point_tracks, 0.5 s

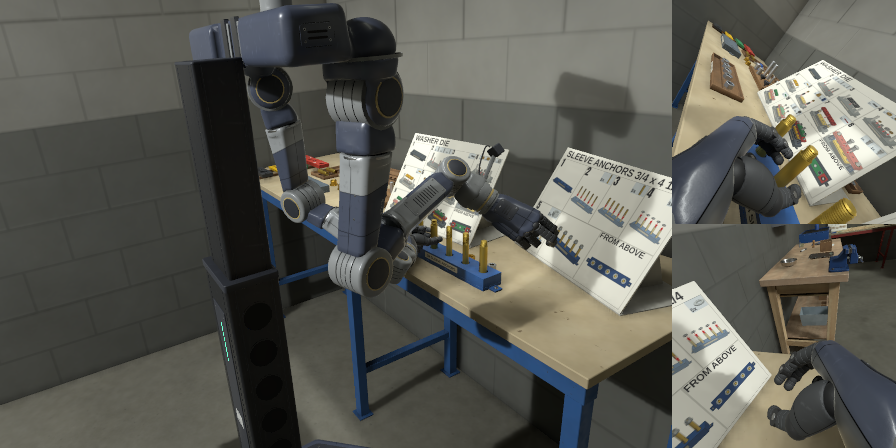R 442 24 1030, 69 50 53, 44 29 -85, 25, tips 15 27 124, 23 67 125, 6 68 125, -10 41 66, -21 39 60. L 267 33 1332, 87 -6 48, 47 35 -81, 31, tips 14 -24 125, 23 -70 125, 6 -70 126, -10 -41 63, -21 -38 57. Base. Camera 595, -8 -93 -35
0: (513.7, 205.1, 0.967)
1: (533.0, 231.1, 1.049)
2: (550.1, 237.7, 1.011)
3: (0.015, 0.027, 0.124)
4: (0.023, 0.067, 0.125)
5: (0.006, 0.068, 0.125)
6: (-0.010, 0.041, 0.066)
7: (-0.021, 0.039, 0.060)
10: (396.3, 238.1, 1.274)
11: (437.5, 238.4, 1.311)
12: (425.7, 231.6, 1.353)
13: (0.014, -0.024, 0.125)
14: (0.023, -0.070, 0.125)
15: (0.006, -0.070, 0.126)
16: (-0.010, -0.041, 0.063)
17: (-0.021, -0.038, 0.057)
base: (0.000, 0.000, 0.000)

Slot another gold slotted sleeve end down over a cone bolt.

0: (513.6, 205.1, 0.967)
1: (532.9, 231.1, 1.049)
2: (550.1, 237.7, 1.011)
4: (0.023, 0.066, 0.125)
6: (-0.010, 0.041, 0.065)
10: (386.9, 236.0, 1.258)
11: (429.1, 236.5, 1.294)
12: (417.0, 229.3, 1.337)
13: (0.015, -0.022, 0.125)
14: (0.023, -0.071, 0.125)
15: (0.006, -0.071, 0.126)
16: (-0.010, -0.040, 0.066)
17: (-0.021, -0.038, 0.059)
